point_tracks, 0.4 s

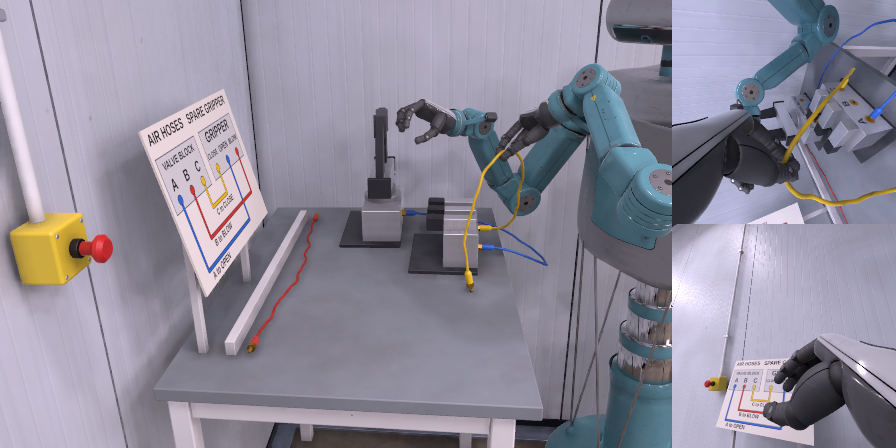R 169 -204 1359, -53 61 -58, -70 -70 -10, 26, tips 15 26 125, 21 67 126, 4 67 125. L 354 -146 1293, -69 71 17, 11 34 -93, 0, tips 14 -42 125, 22 -47 125, 6 -48 126. Base. Camera 1520, -5 -93 -36
0: (435.4, 103.6, 1.429)
1: (418.8, 138.4, 1.361)
2: (404.4, 123.3, 1.357)
3: (0.015, 0.026, 0.125)
4: (0.021, 0.067, 0.126)
5: (0.004, 0.067, 0.125)
10: (546.1, 111.3, 1.272)
11: (505.2, 154.5, 1.284)
12: (501.7, 152.2, 1.302)
13: (0.014, -0.042, 0.125)
14: (0.022, -0.047, 0.125)
15: (0.006, -0.048, 0.126)
base: (0.000, 0.000, 0.000)

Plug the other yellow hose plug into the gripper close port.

0: (435.4, 103.6, 1.429)
1: (418.8, 138.4, 1.361)
2: (404.4, 123.4, 1.356)
10: (557.3, 105.5, 1.244)
11: (525.1, 157.7, 1.273)
12: (522.8, 155.4, 1.292)
13: (0.018, -0.066, 0.115)
14: (0.019, -0.033, 0.118)
15: (0.005, -0.039, 0.121)
